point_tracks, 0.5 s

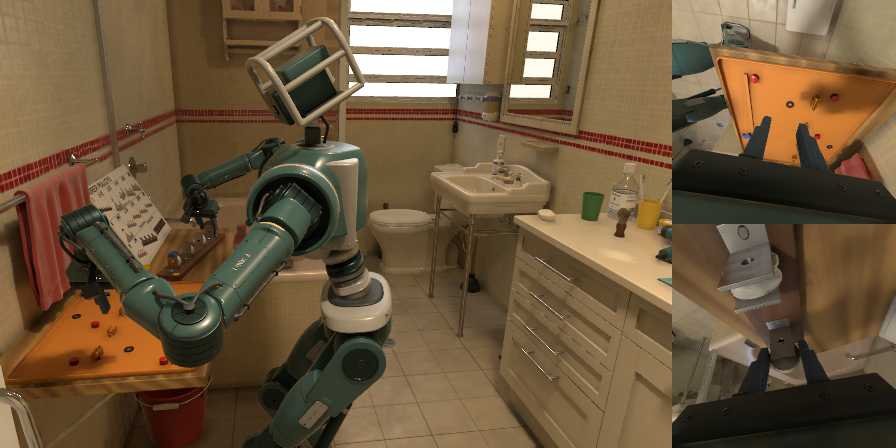R -464 7 1696, 6 64 77, -99 -5 11, 39. L -438 165 931, -3 78 63, -100 0 -4, 36. Base. Camera 590, 2 -95 -30
0: (198.3, 202.8, 1.604)
1: (215.4, 225.3, 1.692)
2: (199.9, 224.5, 1.699)
10: (98.6, 262.1, 0.856)
11: (101.8, 305.8, 0.930)
12: (130.3, 305.7, 0.932)
base: (0.000, 0.000, 0.000)

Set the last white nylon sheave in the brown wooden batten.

0: (198.4, 209.4, 1.605)
1: (215.0, 230.6, 1.696)
2: (200.7, 229.8, 1.703)
10: (98.5, 262.0, 0.856)
11: (101.7, 305.7, 0.930)
12: (130.2, 305.6, 0.932)
